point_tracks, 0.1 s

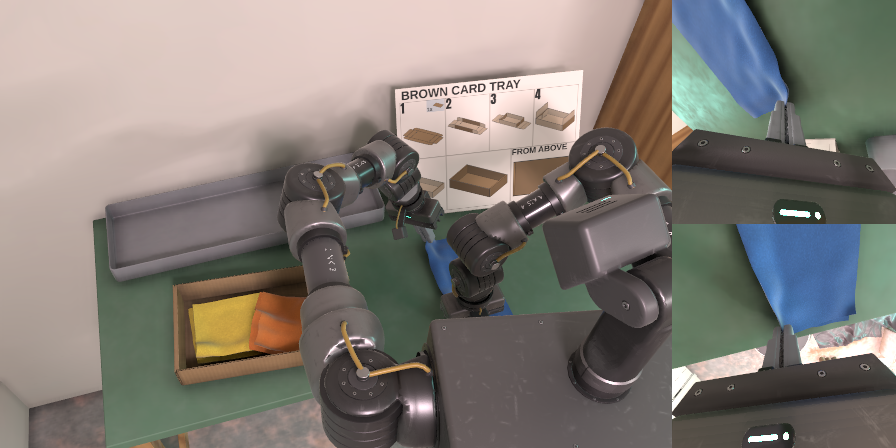R 267 207 1306, 11 59 80, 96 -27 7, 2. L 204 27 1445, 40 58 71, -79 -18 59, 2. Base. Camera 1203, -2 -61 -79
0: (471.9, 295.9, 1.210)
1: (463.0, 327.4, 1.305)
2: (473.4, 324.4, 1.307)
10: (409.9, 202.6, 1.359)
11: (422.6, 234.0, 1.451)
12: (431.2, 236.0, 1.438)
base: (0.000, 0.000, 0.000)

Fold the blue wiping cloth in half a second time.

0: (462.7, 299.6, 1.220)
1: (454.9, 330.4, 1.315)
2: (464.2, 327.6, 1.317)
10: (401.2, 206.9, 1.368)
11: (415.6, 237.1, 1.460)
12: (423.1, 239.3, 1.448)
